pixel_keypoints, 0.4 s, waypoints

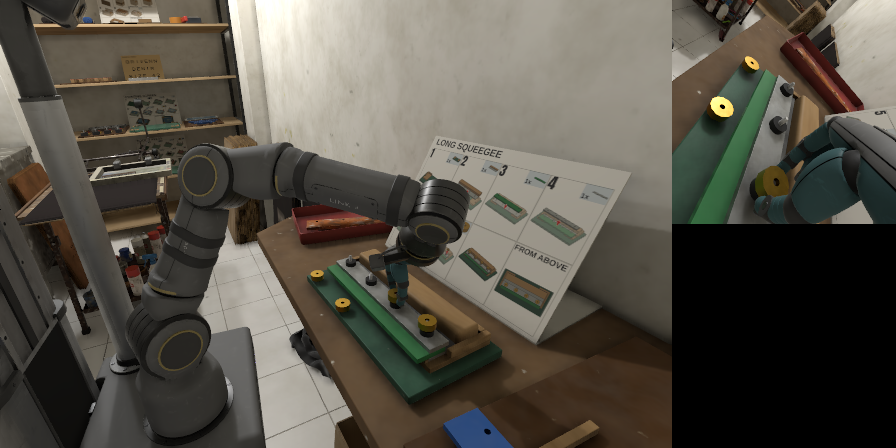R 103 118 599, 5 91 40, -18 -39 90, 14, tips 13 21 105, 12 58 106, 6 37 63. Base. Camera 1280, -5 -91 -40

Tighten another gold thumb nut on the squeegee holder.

R561507500561608511558598490t502523492i504476491m500500496 B500500500
